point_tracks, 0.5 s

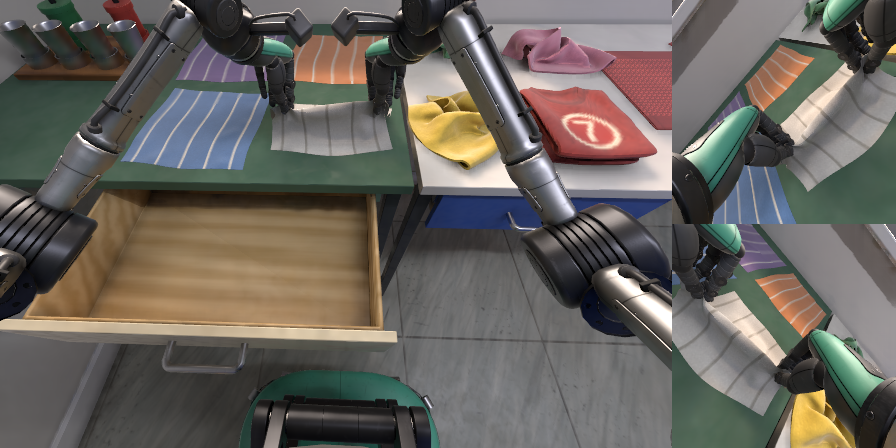R 75 -230 499, 1 51 86, -23 -83 50, 0, tips 14 38 125, 18 50 125, 4 49 127, -13 47 122, -28 49 110. L -97 -230 501, 1 51 86, -28 82 -49, 0, tips 15 -41 125, 23 -51 126, 4 -51 125, -13 -47 122, -27 -49 109. Base. Camera 1152, -1 -52 -85
0: (383.8, 31.1, 0.396)
1: (376.0, 106.1, 0.494)
2: (372.7, 99.8, 0.504)
3: (0.014, 0.038, 0.125)
4: (0.018, 0.050, 0.125)
5: (0.004, 0.049, 0.127)
6: (-0.013, 0.047, 0.122)
7: (-0.028, 0.049, 0.110)
10: (270.2, 31.8, 0.398)
11: (282.4, 106.3, 0.496)
12: (286.3, 100.1, 0.506)
13: (0.015, -0.041, 0.125)
14: (0.023, -0.051, 0.126)
15: (0.004, -0.051, 0.125)
16: (-0.013, -0.047, 0.122)
17: (-0.027, -0.049, 0.109)
base: (0.000, 0.000, 0.000)

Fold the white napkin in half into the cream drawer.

0: (384.1, 26.5, 0.390)
1: (376.1, 103.4, 0.488)
2: (372.9, 97.1, 0.498)
3: (0.018, 0.064, 0.114)
4: (0.019, 0.036, 0.120)
5: (0.005, 0.041, 0.122)
10: (268.5, 26.7, 0.393)
11: (281.1, 103.1, 0.490)
12: (285.2, 96.7, 0.500)
13: (0.018, -0.067, 0.114)
14: (0.020, -0.037, 0.120)
15: (0.005, -0.044, 0.122)
17: (-0.027, -0.050, 0.109)
